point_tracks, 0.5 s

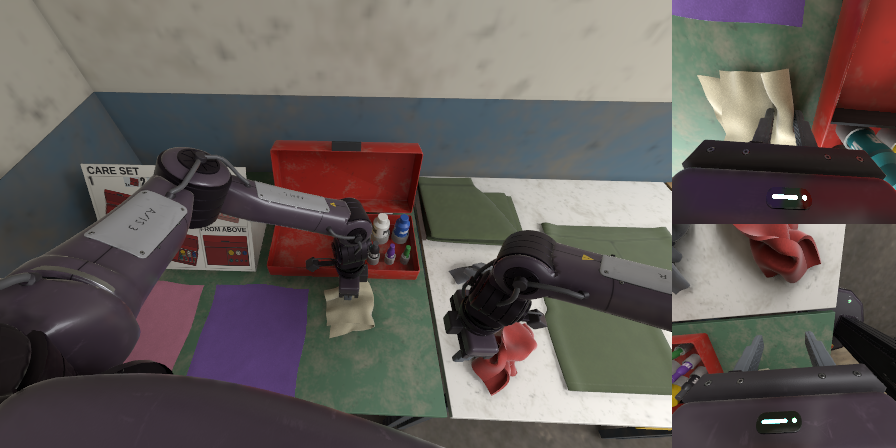R 246 238 608, 0 62 79, -4 79 -62, 60. L 32 177 792, 0 62 79, 3 -79 62, 28. Base. Head 17 52. Camera 758, 0 -62 -79
0: (476.0, 317.1, 0.514)
1: (450.4, 319.4, 0.633)
2: (458.7, 359.2, 0.584)
10: (348.3, 266.7, 0.697)
11: (347.0, 281.0, 0.806)
12: (346.8, 297.4, 0.777)
base: (0.000, 0.000, 0.000)
head: (0.300, 0.902)

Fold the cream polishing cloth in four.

0: (476.1, 317.2, 0.514)
1: (450.5, 319.4, 0.633)
2: (458.8, 359.2, 0.584)
10: (348.4, 261.0, 0.703)
11: (347.1, 275.9, 0.812)
12: (347.0, 292.0, 0.783)
head: (0.301, 0.902)
